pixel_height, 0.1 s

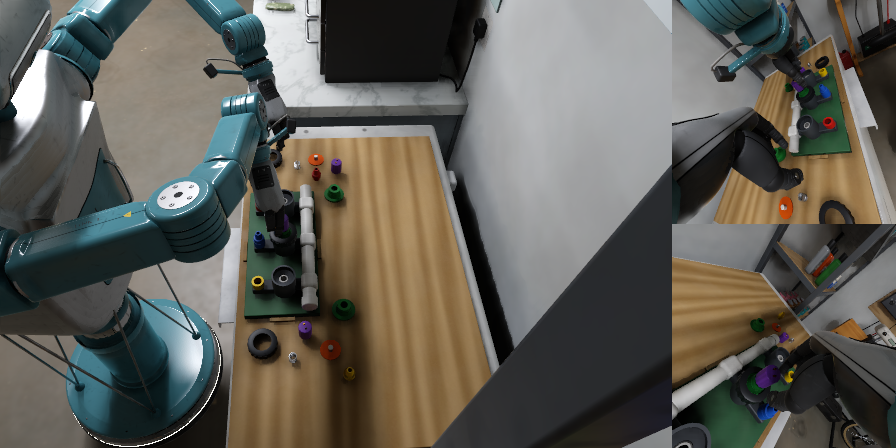R -97 773 579, 0 100 0, 30 0 -95, 19, tips 14 24 124, 16 71 125, 6 44 74. L -114 748 789, 0 100 0, -61 0 79, 23, tips 15 -21 124, 15 -73 125, 6 -44 74. Base. Camera 900, 3 80 60, 100 -3 0

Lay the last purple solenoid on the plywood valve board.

R272218127500500500502t501498500i500500500m500499499 L272138152500500500501t500500500i500499500m500500500 B500500500
